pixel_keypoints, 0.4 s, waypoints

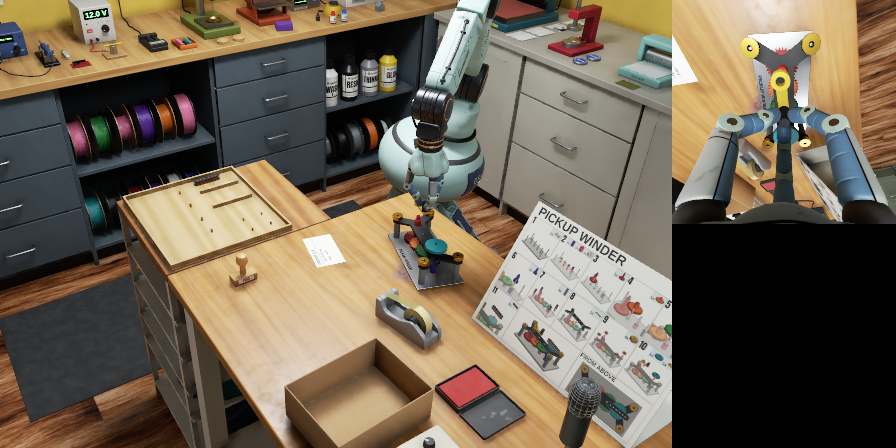R 217 -53 1625, 1 83 56, 94 18 -28, 10, tips 0 -13 145, 11 7 146, -11 7 146. Base. Camera 1824, 1 -83 -56

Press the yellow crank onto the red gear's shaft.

R590416509584479508591481509t500515491i481491488m516489490 B500500500
